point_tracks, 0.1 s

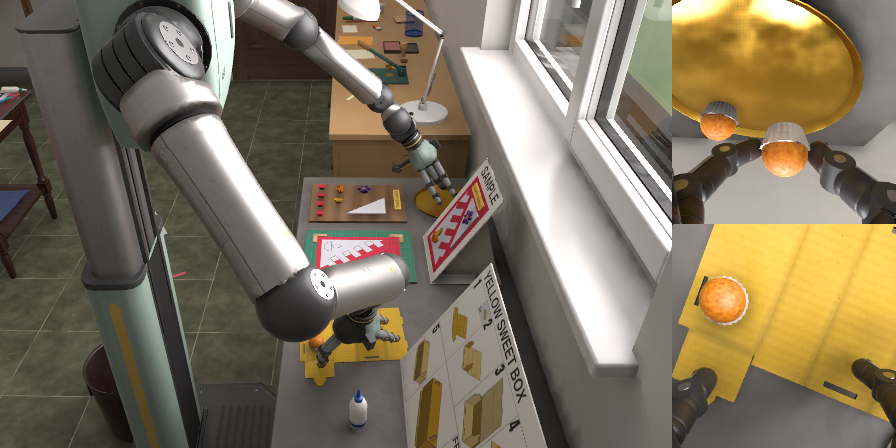R 24 259 1245, -14 63 76, 87 -30 40, 100, tips 0 -60 145, 23 103 129, 0 58 146, -23 103 129. L 307 -122 1724, 62 66 42, 7 -58 81, 31, tips 0 26 144, 23 -91 139, 0 -23 146, -23 -90 140. Base. Camera 963, -1 -81 -58
0: (356.4, 319.2, 1.153)
1: (321.2, 360.5, 1.220)
2: (371.5, 338.3, 1.269)
3: (0.000, -0.060, 0.145)
4: (0.023, 0.103, 0.129)
5: (0.000, 0.058, 0.146)
6: (-0.023, 0.103, 0.129)
10: (419.5, 150.0, 1.674)
11: (442.4, 175.6, 1.745)
12: (443.8, 184.8, 1.703)
13: (0.000, 0.026, 0.144)
14: (0.023, -0.091, 0.139)
15: (0.000, -0.023, 0.146)
16: (-0.023, -0.090, 0.140)
base: (0.000, 0.000, 0.000)

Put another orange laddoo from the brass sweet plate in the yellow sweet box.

0: (356.6, 319.4, 1.153)
1: (321.4, 360.6, 1.221)
2: (371.7, 338.4, 1.269)
10: (417.8, 149.9, 1.672)
11: (441.0, 176.8, 1.737)
12: (441.9, 183.4, 1.708)
13: (0.000, 0.021, 0.143)
14: (0.023, -0.090, 0.139)
15: (0.000, -0.015, 0.144)
16: (-0.023, -0.092, 0.138)
